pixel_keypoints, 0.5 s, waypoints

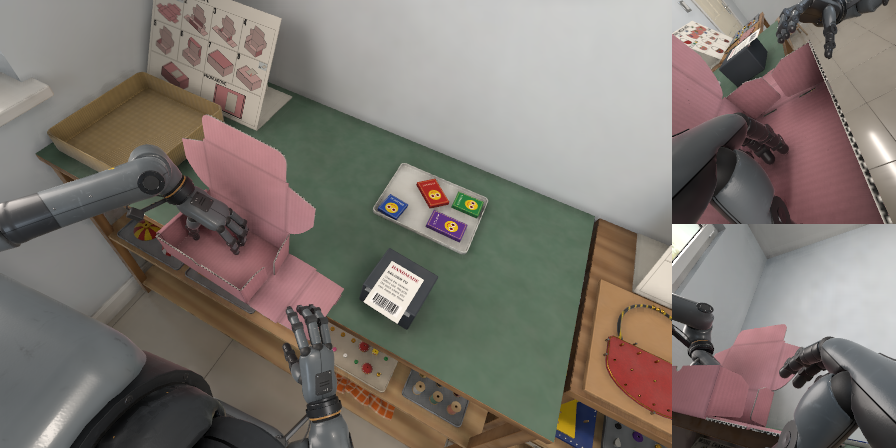R -87 211 765, -48 -52 71, 23 -85 -47, 83, tips 16 -3 123, 28 96 125, 6 96 125, -17 96 121. L -271 38 883, -5 58 81, -97 -23 10, 84, tips 17 4 123, 28 -96 125, 6 -95 124, -17 -97 121. Base. Camera 773, 7 -58 -81

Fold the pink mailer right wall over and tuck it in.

R494699530463657524472604529t500502500i500499500m500501500r500500500 L369479511361520508400534510t500498501i500501500m500499501r500500500
